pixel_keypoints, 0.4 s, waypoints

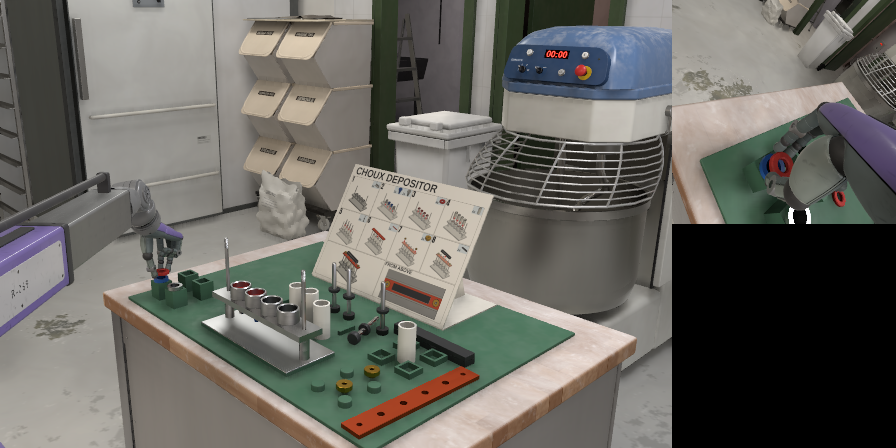R -406 104 1597, -1 96 29, 31 -28 91, 25, tips 16 28 122, 23 67 123, 6 70 123, -8 29 70, -16 30 60. Base. Camera 1550, 0 -95 -30

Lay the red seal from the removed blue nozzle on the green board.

R320485498319563503327557494t499509497i499499499m500491497r500499494l500501497 B500500500
